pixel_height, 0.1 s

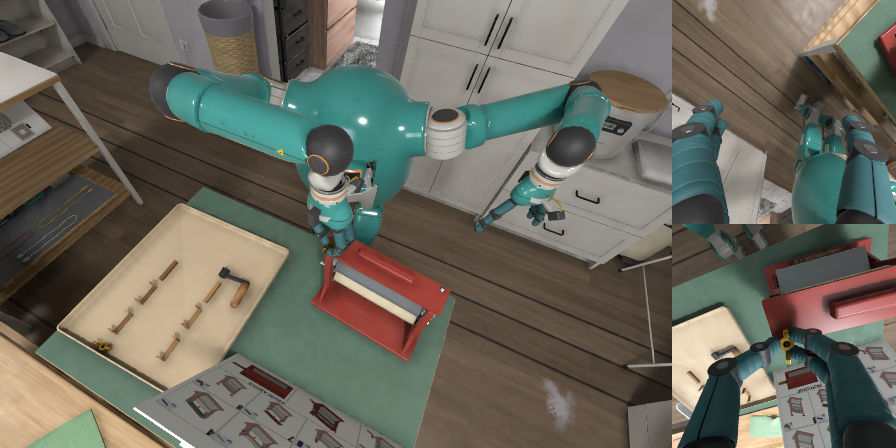R 13 542 344, 4 100 -3, 74 -5 -67, 6, tips 0 -12 145, 12 11 146, -12 12 146. L 445 600 453, 0 100 0, -98 0 -22, 126, tips 0 75 145, 12 -74 147, -12 -74 147. Base. Camera 782, 4 81 58, 100 -5 0

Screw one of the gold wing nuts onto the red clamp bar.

R329242239500518500494t500514494i500488495m500488495 L507221182
